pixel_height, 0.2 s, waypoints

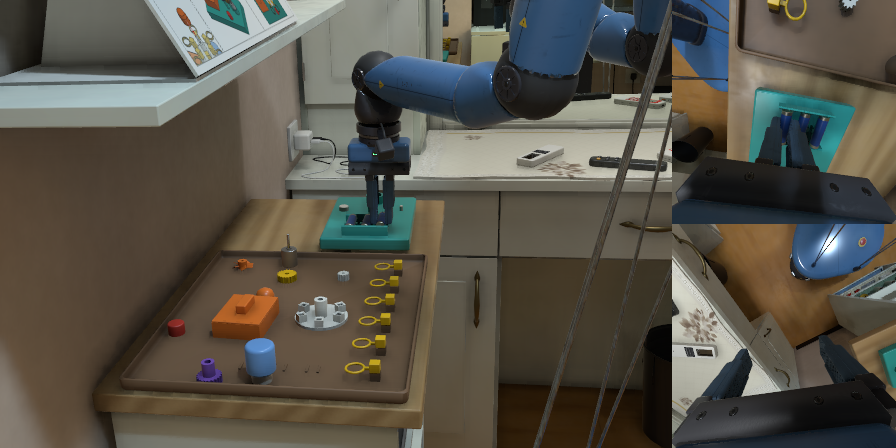R 352 324 1520, 0 100 0, -48 0 -88, 94. L 54 431 1211, 0 100 0, -99 0 14, 13. Base. Camera 481, -2 34 94, 100 5 0

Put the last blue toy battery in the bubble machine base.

R525101157 L380209057500500501503 B500500500
